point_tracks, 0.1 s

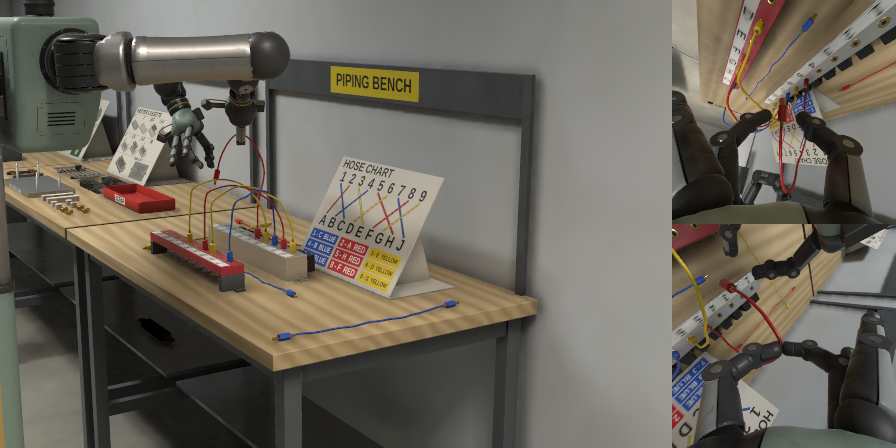R -247 -232 2389, -13 47 87, -10 -88 46, 0, tips 0 -11 129, 23 89 140, 0 4 131, -23 78 145. L -340 -159 2424, 43 89 -14, 45 -7 89, 27, tips 0 23 145, 23 -102 129, 0 -22 147, -23 -102 129. Base. Camera 608, 0 -98 -21
0: (240.0, 104.4, 2.284)
1: (238.2, 135.1, 2.384)
2: (237.8, 128.5, 2.393)
3: (0.000, -0.011, 0.129)
4: (0.023, 0.089, 0.140)
5: (0.000, 0.004, 0.131)
6: (-0.023, 0.078, 0.145)
10: (184.5, 120.5, 2.441)
11: (208.5, 161.1, 2.445)
12: (198.0, 161.4, 2.403)
13: (0.000, 0.023, 0.145)
14: (0.023, -0.102, 0.129)
15: (0.000, -0.022, 0.147)
16: (-0.023, -0.102, 0.129)
base: (0.000, 0.000, 0.000)

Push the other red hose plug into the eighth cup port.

0: (240.4, 104.4, 2.284)
1: (238.6, 135.1, 2.384)
2: (238.2, 128.5, 2.393)
3: (0.000, -0.006, 0.126)
5: (0.000, -0.002, 0.127)
10: (184.7, 114.1, 2.423)
11: (208.8, 155.3, 2.431)
12: (199.2, 155.4, 2.387)
14: (0.023, -0.103, 0.129)
